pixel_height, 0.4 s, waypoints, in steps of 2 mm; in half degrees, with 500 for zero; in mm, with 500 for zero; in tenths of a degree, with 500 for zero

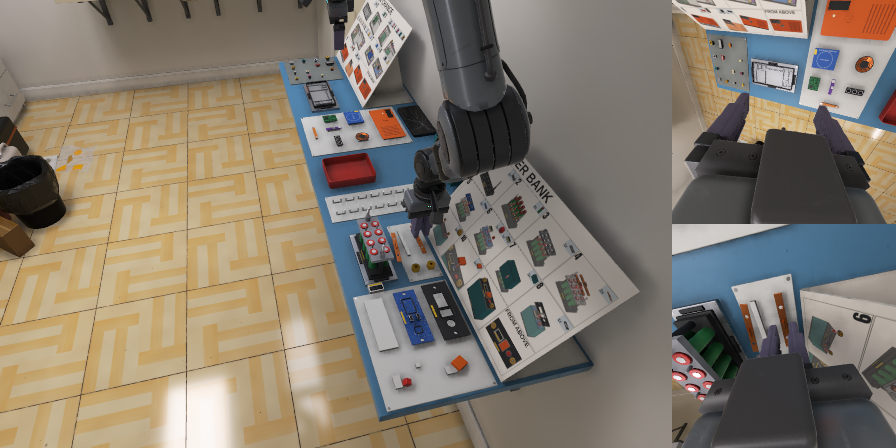R 203 756 685, 0 100 0, 98 0 22, 16. L 0 508 1245, 0 93 36, 12 35 -93, 94. Base. Camera 1622, 0 73 68, 100 0 0

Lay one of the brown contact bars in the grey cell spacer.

R418234424500499500500 L336031557 B500500500
